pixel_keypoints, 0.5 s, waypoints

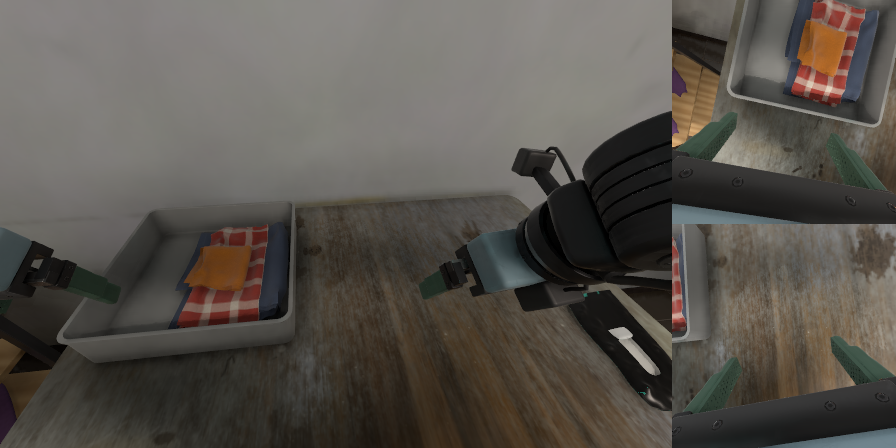R 172 73 328, -9 43 90, 98 -13 16, 110. L -326 85 297, -3 50 87, 99 -7 8, 110. Base. Head 0 40. Camera 1267, 0 -76 -64

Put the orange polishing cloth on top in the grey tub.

done
